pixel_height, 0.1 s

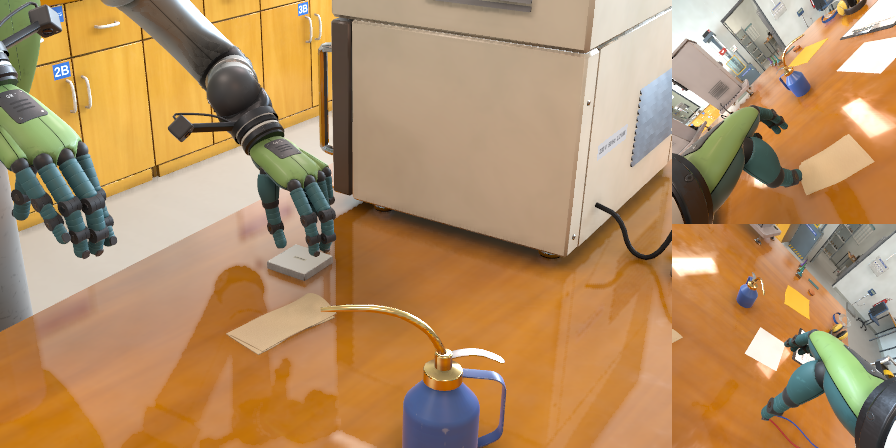R -271 370 797, 0 100 0, 83 0 -56, 96, tips 15 -12 123, 21 106 124, 4 106 125, -13 107 122, -28 104 102. L -54 517 1050, 17 96 -21, -62 27 73, 69, tips 15 -5 124, 24 -89 125, 7 -89 125, -10 -40 66, -21 -39 60. Camera 630, 0 43 91, 100 1 0

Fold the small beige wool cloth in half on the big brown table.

R060222260500500500500 L294236116500500500501t500500500i500500500m500500500l500500500
